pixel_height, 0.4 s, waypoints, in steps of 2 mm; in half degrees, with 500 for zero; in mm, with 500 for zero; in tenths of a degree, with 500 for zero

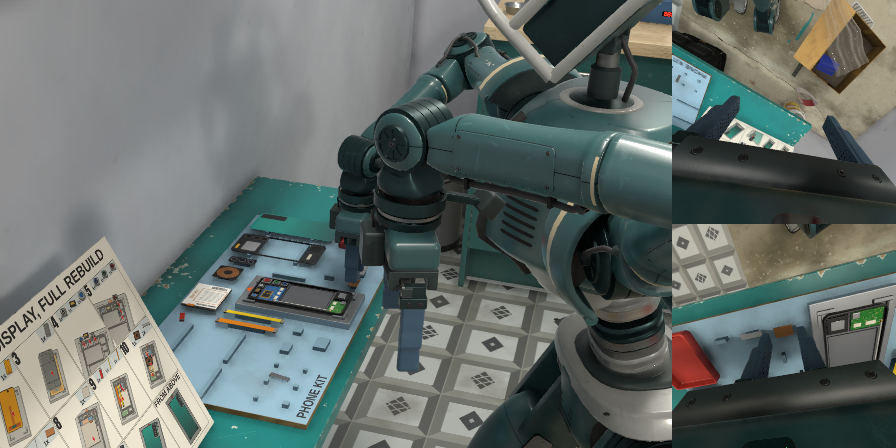R 65 801 1511, 0 100 0, -28 0 -96, 34. L 87 527 873, 0 100 0, 7 0 -100, 110. Base. Camera 1625, 2 43 90, 100 -4 0

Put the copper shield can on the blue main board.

R353276405500500500500 B500500500
